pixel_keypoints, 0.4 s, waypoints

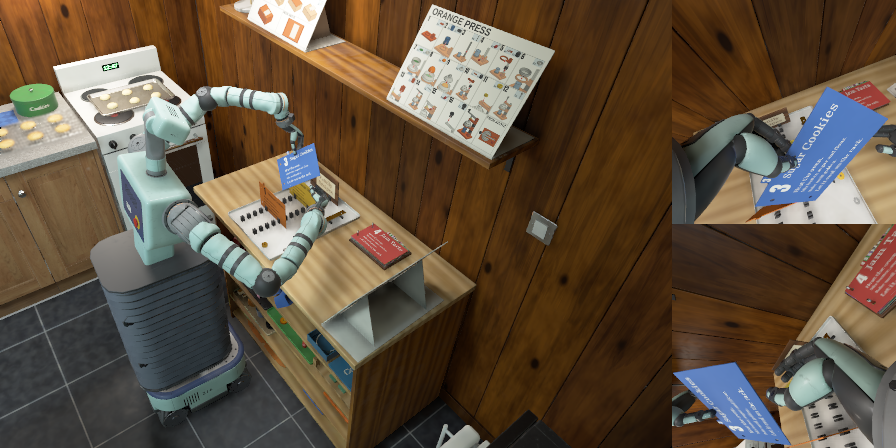R -80 -134 1881, -41 -78 46, 63 12 77, 18, tips 13 25 104, 17 55 106, 3 55 106. L -153 -275 1927, -2 99 13, -60 9 -79, 0, tips 13 -34 104, 19 -44 105, 4 -45 105. Base. Camera 1391, 3 -76 -65

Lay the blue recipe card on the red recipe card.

R490481500475444502479446497t500500500 L464344506462391499467391504t503484494i498509497m500505497
